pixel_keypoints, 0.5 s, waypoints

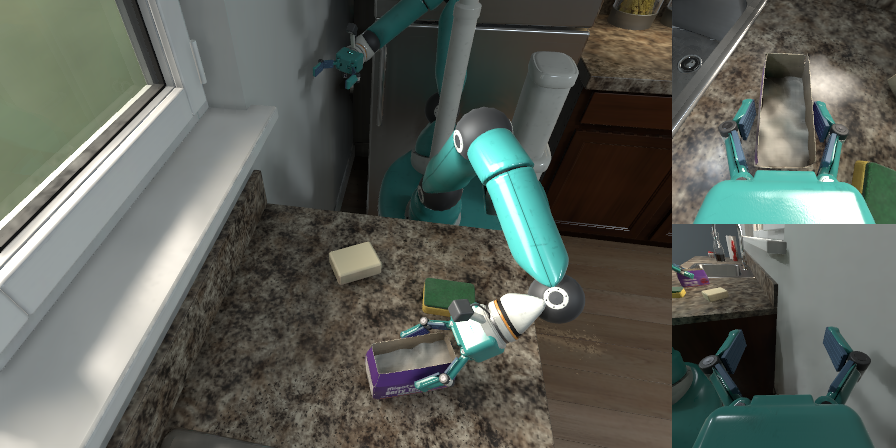R -16 -407 1134, -51 67 -54, -86 -43 28, 96. L 129 221 658, -80 50 34, -15 -71 69, 72. Camera 688, -3 -69 -72

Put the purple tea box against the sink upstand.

R514254500 L645657500571668494585737506
